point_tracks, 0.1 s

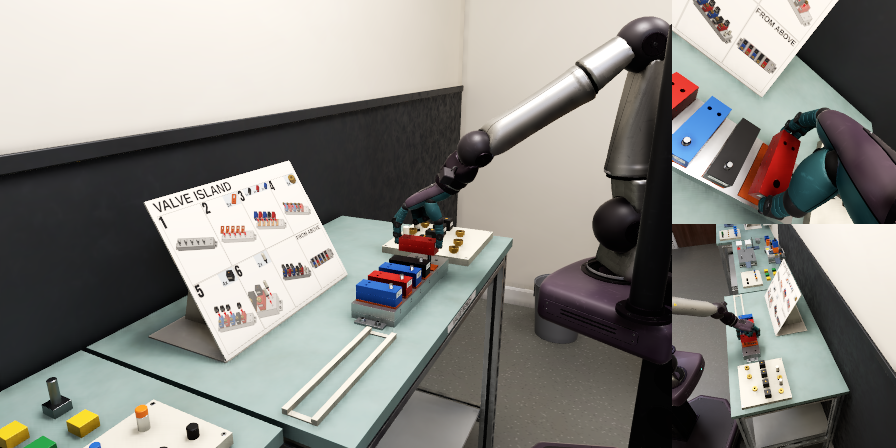R 186 36 1151, 3 96 29, -87 -12 48, 79, tips 15 1 125, 24 95 125, 7 95 125, -10 43 56, -22 42 51. Base. Camera 472, -3 -96 -29
0: (419.2, 186.7, 1.116)
1: (439.4, 242.0, 1.127)
2: (397.7, 236.0, 1.175)
3: (0.015, 0.001, 0.125)
4: (0.024, 0.095, 0.125)
5: (0.007, 0.095, 0.125)
6: (-0.010, 0.043, 0.056)
7: (-0.022, 0.042, 0.051)
base: (0.000, 0.000, 0.000)

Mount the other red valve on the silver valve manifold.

0: (419.1, 189.6, 1.118)
1: (436.0, 244.4, 1.133)
2: (400.7, 239.2, 1.173)
3: (0.016, 0.023, 0.124)
4: (0.023, 0.085, 0.126)
5: (0.006, 0.084, 0.125)
7: (-0.021, 0.041, 0.051)
